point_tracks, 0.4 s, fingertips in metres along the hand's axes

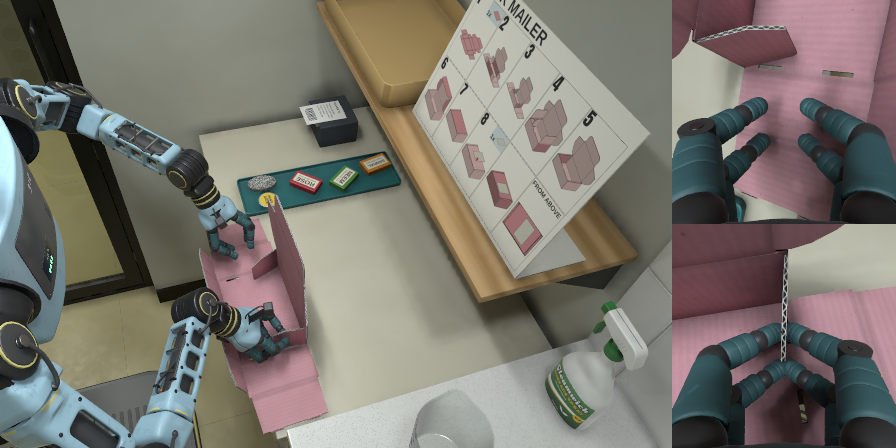R -121 245 1182, 60 41 69, 18 77 -61, 0, tips 19 -6 127, 19 6 128, -19 6 128, -19 -4 127. L -222 50 1314, 41 74 53, -84 53 -10, 26, tips 18 21 131, 19 -21 131, -19 -21 131, -19 21 131. Base. Camera 1906, 6 -63 -78
0: (235.2, 324.3, 1.100)
1: (276.2, 336.4, 1.189)
2: (277.4, 345.0, 1.176)
3 thumb: (0.019, -0.006, 0.127)
4 index: (0.019, 0.006, 0.128)
5 middle: (-0.019, 0.006, 0.128)
6 ring: (-0.019, -0.004, 0.127)
10: (211.6, 205.0, 1.251)
11: (230.4, 249.9, 1.312)
12: (247.4, 239.3, 1.316)
13 thumb: (0.018, 0.021, 0.131)
14 index: (0.019, -0.021, 0.131)
15 middle: (-0.019, -0.021, 0.131)
16 ring: (-0.019, 0.021, 0.131)
base: (0.000, 0.000, 0.000)

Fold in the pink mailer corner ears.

0: (236.5, 326.9, 1.108)
1: (276.5, 339.2, 1.198)
2: (277.7, 347.7, 1.185)
3 thumb: (0.018, 0.008, 0.119)
4 index: (0.019, -0.019, 0.111)
5 middle: (-0.019, -0.019, 0.111)
6 ring: (-0.019, 0.019, 0.112)
10: (177.9, 194.0, 1.266)
11: (193.1, 240.7, 1.324)
12: (211.0, 231.5, 1.331)
13 thumb: (0.018, 0.021, 0.132)
14 index: (0.019, -0.022, 0.131)
base: (0.000, 0.000, 0.001)
